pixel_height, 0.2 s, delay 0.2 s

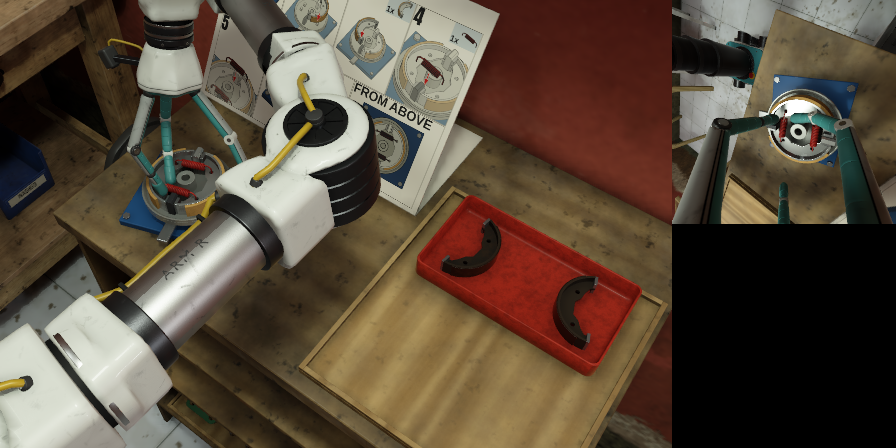R -225 795 653, -10 93 -36, 66 33 68, 88, tips 0 -16 199, 15 9 200, -103 59 190. Base. Camera 858, 0 81 59, 100 0 0

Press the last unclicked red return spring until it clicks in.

R172180084496507499499t500500500i500500500m501499500 B500500500
